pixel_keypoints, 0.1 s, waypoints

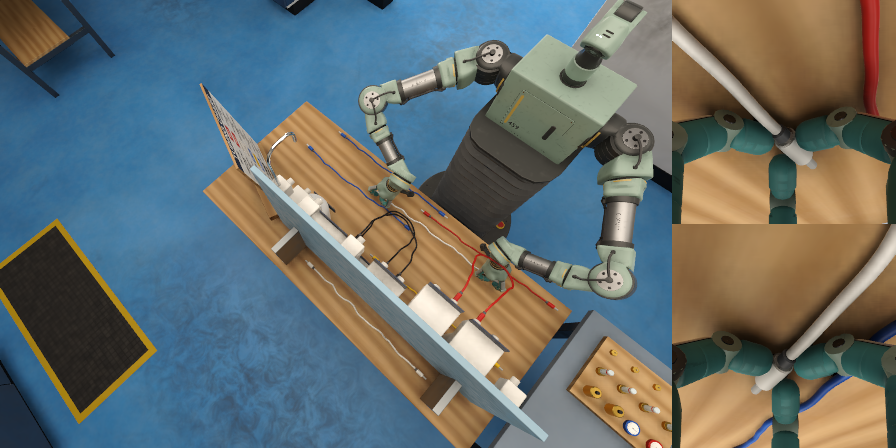R 184 -119 1407, -21 18 96, -67 69 -28, 16, tips 0 -17 133, 13 8 131, -14 9 133. L 591 214 1268, 22 54 81, 67 -69 28, 16, tips 0 17 133, 13 -8 132, -14 -9 134. Base. Camera 1301, -5 -33 -94

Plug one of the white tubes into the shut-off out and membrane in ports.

R553444501544454499541459503t500513491i486491488m516489485 L659562502655579500653586503t500488491i487509489m516511486 B500501500
